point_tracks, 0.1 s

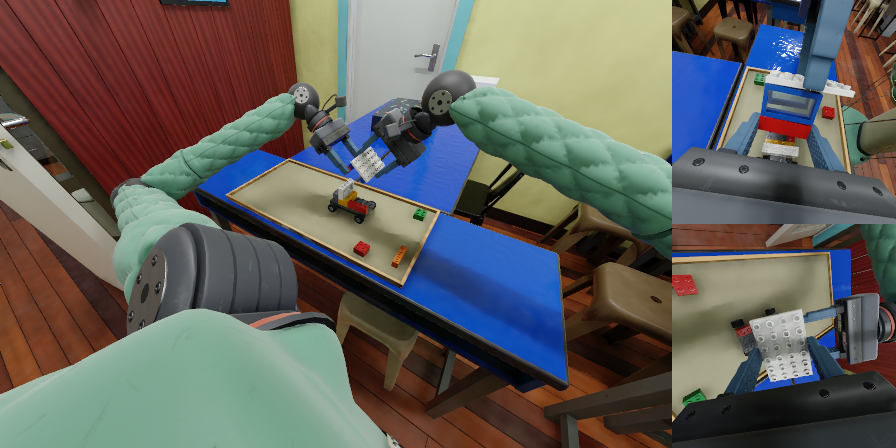R 88 -156 563, -53 32 78, -64 -76 -12, 63. L 45 -168 624, 64 76 13, -59 59 -56, 63. Camera 1218, 0 -73 -68
0: (407.8, 130.3, 0.469)
1: (380.2, 174.0, 0.568)
2: (359.9, 147.8, 0.558)
10: (323.5, 127.8, 0.609)
11: (342.7, 169.6, 0.601)
12: (359.1, 156.6, 0.648)

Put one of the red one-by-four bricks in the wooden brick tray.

0: (407.8, 130.2, 0.469)
1: (378.9, 172.4, 0.567)
2: (360.9, 149.2, 0.558)
10: (324.0, 127.3, 0.608)
11: (343.5, 169.1, 0.604)
12: (358.6, 157.1, 0.646)
